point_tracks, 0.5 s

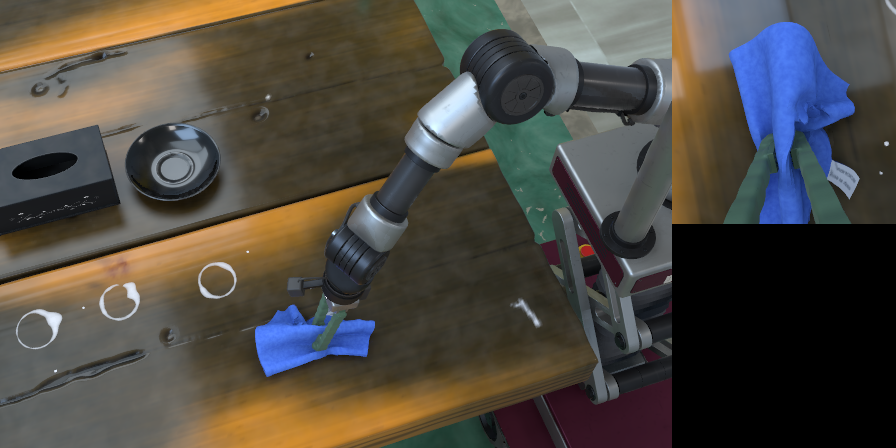R -29 191 1726, -23 57 79, -32 -81 49, 6. Camera 2354, 2 -52 -85
0: (334.5, 299.6, 1.632)
1: (320.3, 342.4, 1.720)
2: (315.6, 329.4, 1.733)

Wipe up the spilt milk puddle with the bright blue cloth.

0: (323.1, 299.7, 1.635)
1: (309.4, 342.8, 1.723)
2: (304.5, 329.0, 1.736)
